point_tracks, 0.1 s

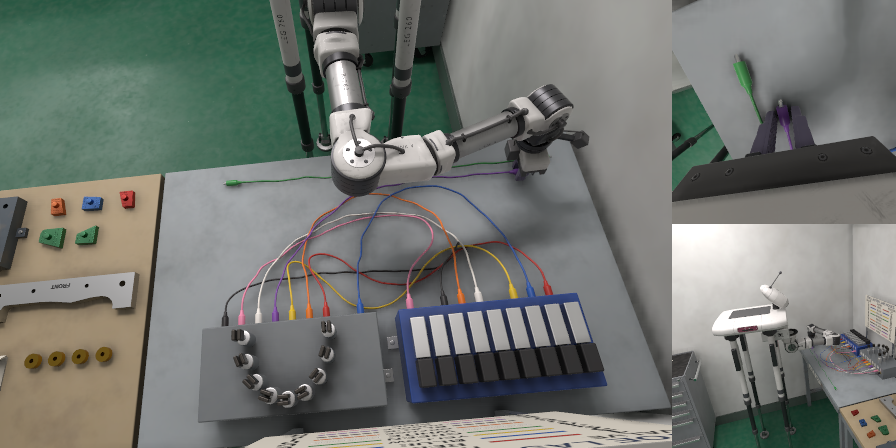R 427 -125 905, 20 38 90, 3 92 -39, 22. Base. Camera 824, -6 -39 -92
0: (531.4, 140.0, 0.796)
1: (516.5, 161.7, 0.913)
2: (520.3, 177.2, 0.897)
base: (0.000, 0.000, 0.000)

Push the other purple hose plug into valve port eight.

0: (531.1, 140.6, 0.798)
1: (517.2, 166.1, 0.911)
2: (519.0, 173.6, 0.903)
